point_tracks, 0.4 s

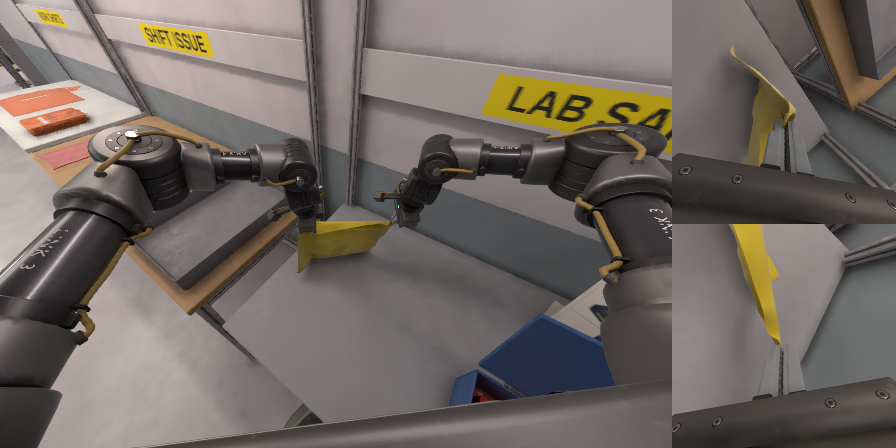R 194 -17 725, -4 35 94, -9 -94 34, 2. L -83 0 704, -3 34 94, -9 -94 34, 3. Base. Head -6 47. Camera 1546, 0 -68 -73
0: (407.7, 201.7, 0.612)
1: (395.6, 221.0, 0.721)
2: (394.3, 214.8, 0.728)
10: (304.9, 207.3, 0.591)
11: (308.4, 219.5, 0.707)
12: (308.7, 226.3, 0.700)
base: (0.000, 0.000, 0.000)
head: (-0.098, 0.819)

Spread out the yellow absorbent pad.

0: (412.6, 242.4, 0.601)
1: (401.0, 261.5, 0.701)
2: (399.2, 254.0, 0.713)
10: (307.5, 250.3, 0.581)
11: (310.8, 261.6, 0.692)
12: (311.1, 267.9, 0.682)
